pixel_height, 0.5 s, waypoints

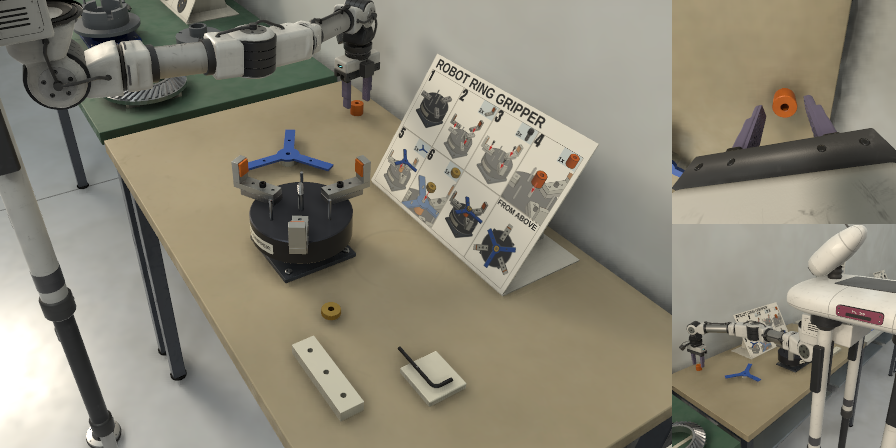R 57 756 1517, 0 100 1, 77 -1 64, 54. Base. Camera 796, 0 61 80, 100 -1 0

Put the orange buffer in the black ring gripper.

R356104023500500500500 B500500500
